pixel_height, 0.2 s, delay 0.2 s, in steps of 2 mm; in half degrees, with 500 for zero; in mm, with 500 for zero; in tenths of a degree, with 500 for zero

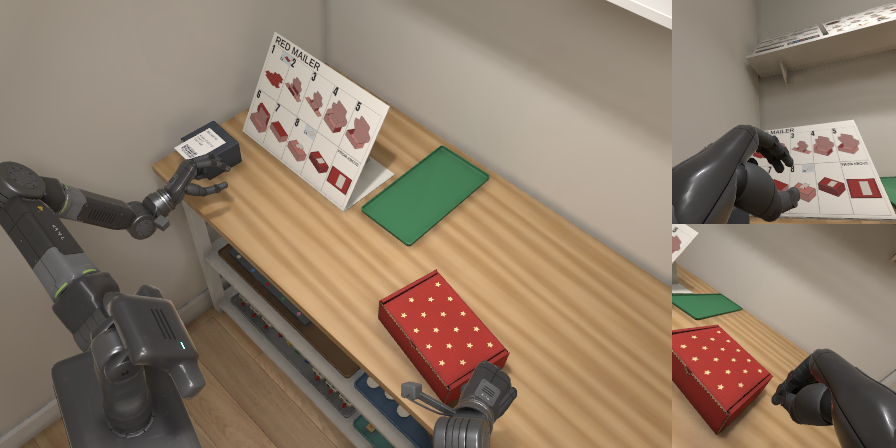R 240 1058 474, 7 94 33, 60 -31 74, 0, tips 14 56 119, 21 47 124, 4 51 125, -12 51 122, -28 53 109. L -281 1102 1033, 85 38 36, -11 80 -60, 25, tips 15 -27 124, 24 -67 126, 6 -67 125, -10 -40 66, -21 -39 59. Base. Camera 2045, -1 78 63, 100 1 0

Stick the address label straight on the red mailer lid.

R474386493500500500501t505518489i498485493m501492496r500501500l500500500 L196169459514475499501t500500500m500500500r500500500l500500500 B500500500
